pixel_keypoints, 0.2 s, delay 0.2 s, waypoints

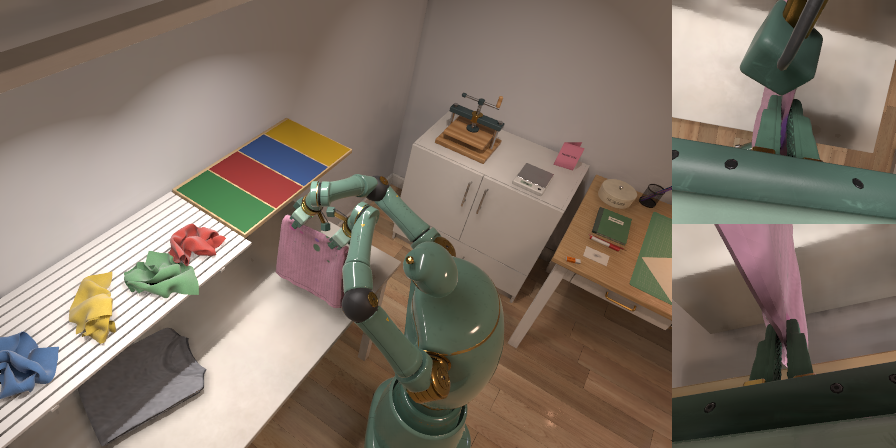R -135 0 1629, -42 44 79, -57 54 -61, 7. L -7 66 1563, -44 41 80, 58 -55 60, 8. Base. Camera 2302, 8 -71 -70

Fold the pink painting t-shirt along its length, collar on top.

R473474500461496498459501502 L514507500498526498495531502 B494486500
